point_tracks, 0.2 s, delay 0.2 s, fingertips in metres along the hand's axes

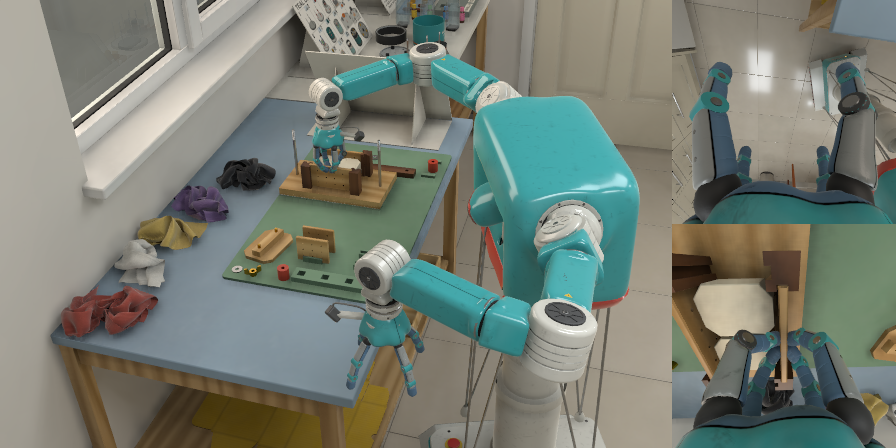R -16 -152 2190, 5 82 56, -91 27 -32, 8, tips 0 -11 122, 10 0 122, 0 10 123, -12 0 122. L 87 243 1413, 6 82 57, -54 -45 71, 126, tips 0 73 123, 73 0 123, 0 -73 123, -73 0 123. Base. Camera 1224, -6 -82 -57
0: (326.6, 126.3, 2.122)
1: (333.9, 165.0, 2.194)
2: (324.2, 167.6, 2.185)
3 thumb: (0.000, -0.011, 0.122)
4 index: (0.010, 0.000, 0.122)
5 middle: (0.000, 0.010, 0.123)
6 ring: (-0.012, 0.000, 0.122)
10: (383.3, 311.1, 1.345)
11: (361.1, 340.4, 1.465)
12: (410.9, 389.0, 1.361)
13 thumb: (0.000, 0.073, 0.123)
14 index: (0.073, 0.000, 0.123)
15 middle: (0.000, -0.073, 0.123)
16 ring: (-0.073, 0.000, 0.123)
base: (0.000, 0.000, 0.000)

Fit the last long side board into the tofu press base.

0: (327.0, 127.7, 2.124)
1: (332.9, 166.7, 2.195)
2: (326.0, 168.5, 2.189)
3 thumb: (-0.001, 0.001, 0.114)
4 index: (-0.009, -0.002, 0.109)
5 middle: (-0.004, -0.009, 0.111)
6 ring: (0.009, -0.002, 0.107)
10: (383.4, 311.1, 1.344)
11: (361.2, 340.4, 1.464)
12: (411.0, 389.0, 1.361)
base: (0.000, 0.000, -0.001)
